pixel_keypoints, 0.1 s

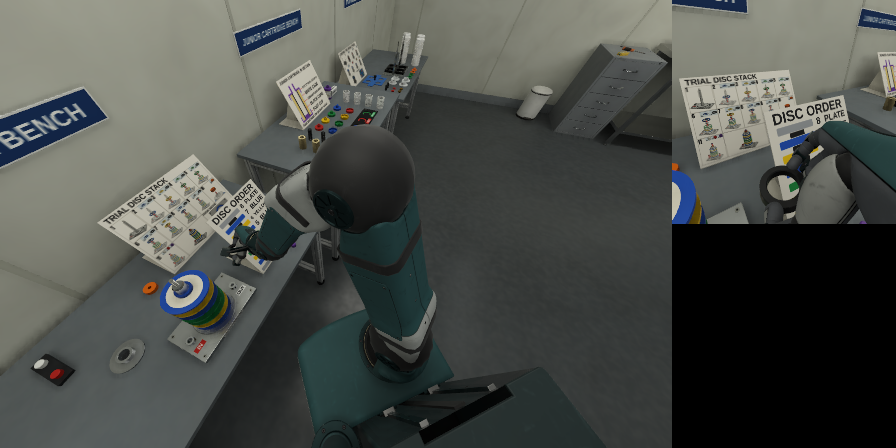R -310 86 681, -59 62 52, -28 -76 59, 25, tips 17 19 107, 16 74 107, 6 45 62. Base. Camera 850, 0 -62 -79

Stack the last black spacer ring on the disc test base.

R391513451377559454377546441t501507499i501492497m500500500 B500500500
